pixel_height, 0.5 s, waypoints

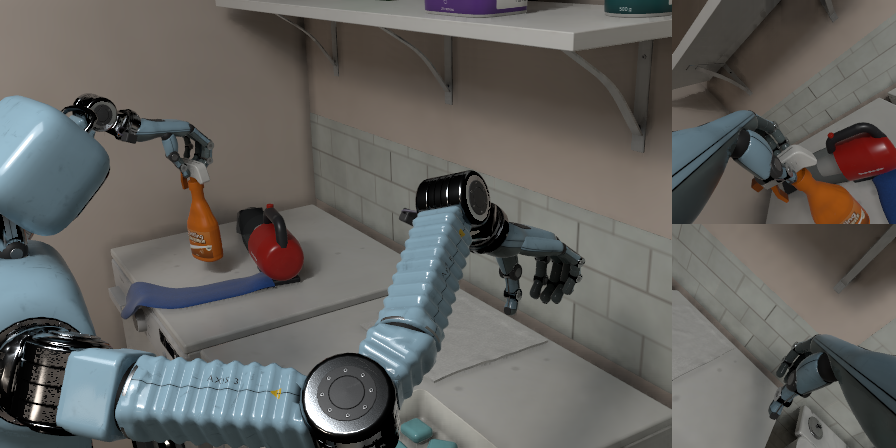R 239 485 993, 0 100 0, 79 0 61, 46, tips 16 58 128, 25 120 127, 6 120 127, -11 121 122, -27 124 106. L -332 442 1615, 13 98 12, -74 18 -65, 18, tips 17 -72 127, 25 -106 128, 6 -105 127, -11 -105 122, -28 -105 106. Camera 695, -2 34 94, 100 6 0

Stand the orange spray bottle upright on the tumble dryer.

R525296211500500500501t500500499i500500501m500500501r500500500l500500500 L189172237500496500485t502481492i498514497m500507498r500502499l500501500
